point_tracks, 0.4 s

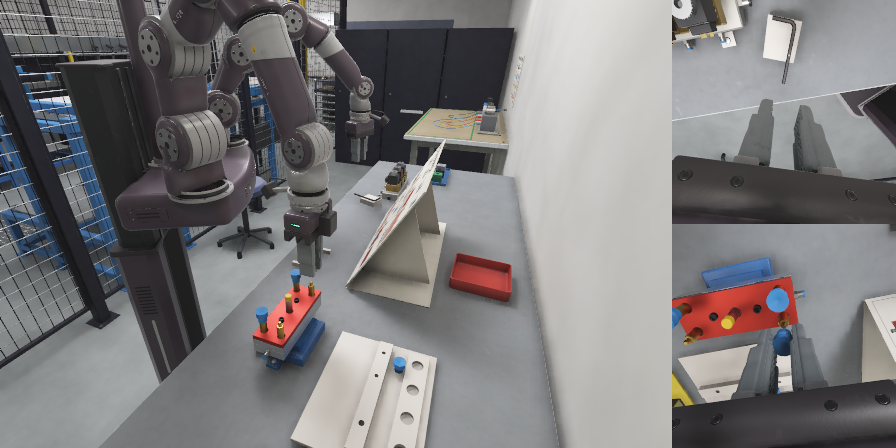R -47 77 634, -1 89 46, 38 -42 82, 18. L 78 -231 1174, 0 88 47, -68 34 -65, 24. Base. Camera 1353, 0 -89 -47
0: (308.0, 205.7, 0.578)
1: (305.2, 269.9, 0.618)
2: (314.2, 259.3, 0.649)
10: (359.1, 120.2, 1.118)
11: (353.7, 157.3, 1.160)
12: (361.8, 154.6, 1.188)
base: (0.000, 0.000, 0.000)

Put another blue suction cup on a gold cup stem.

0: (307.8, 207.0, 0.579)
1: (307.3, 268.5, 0.626)
2: (312.1, 262.8, 0.643)
10: (358.9, 120.1, 1.118)
11: (353.6, 157.2, 1.160)
12: (361.7, 154.5, 1.188)
